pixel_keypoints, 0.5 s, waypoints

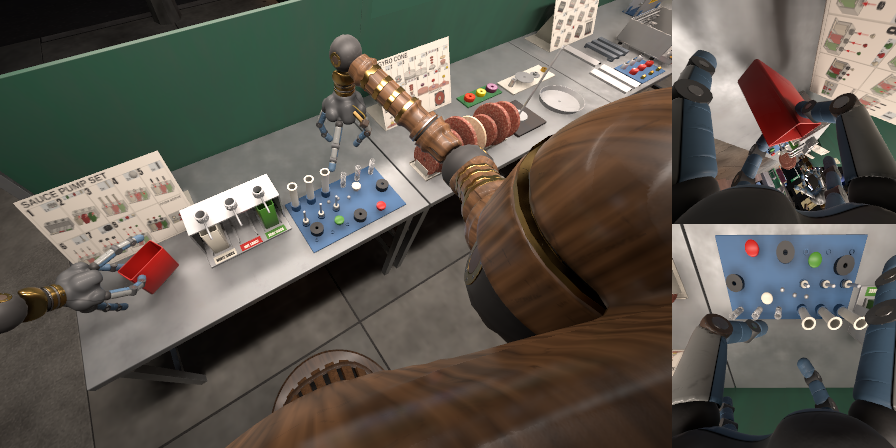R 23 -283 968, 0 51 86, -97 -21 13, 70, tips 0 -45 179, 145 0 159, 0 44 178, -146 0 157. L -613 147 864, 30 -14 95, -88 -41 22, 51, tips 0 35 177, 120 0 175, 0 -36 177, -116 0 176. Base. Camera 1771, 0 -51 -86

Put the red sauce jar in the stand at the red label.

R507327500521377500492369501t500500500i502500499m500500500r500500500 L296624466320590466338595480t500477489i496500502m498533482r501500500 B500500500
